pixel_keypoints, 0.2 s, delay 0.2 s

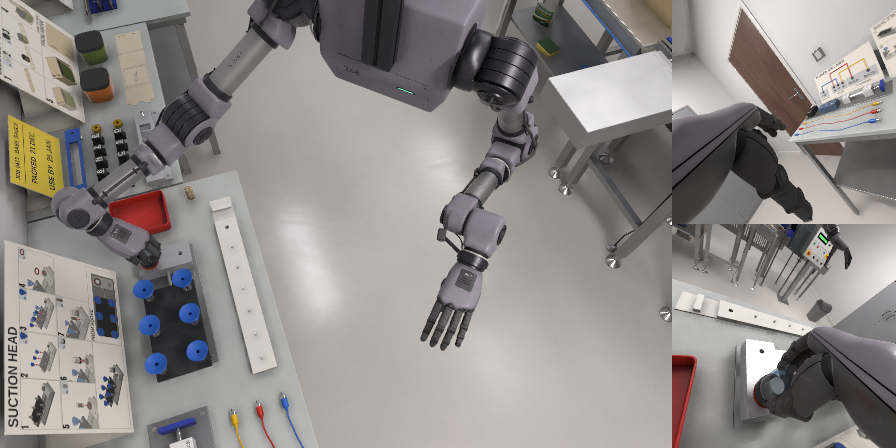R -482 70 1350, -1 50 87, 96 24 -13, 38, tips 15 19 124, 23 73 125, 5 73 126, -11 40 66, -27 38 59. L 212 208 1136, -24 82 52, 39 -41 82, 96, tips 15 12 123, 26 -105 124, 5 -106 125, -16 -106 122, -40 -102 103. Base. Camera 1306, 1 -50 -87

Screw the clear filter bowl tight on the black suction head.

R293505500304531503312549497t501518496i499492498m500491497r500500497l500500497 L619580500 B500500500
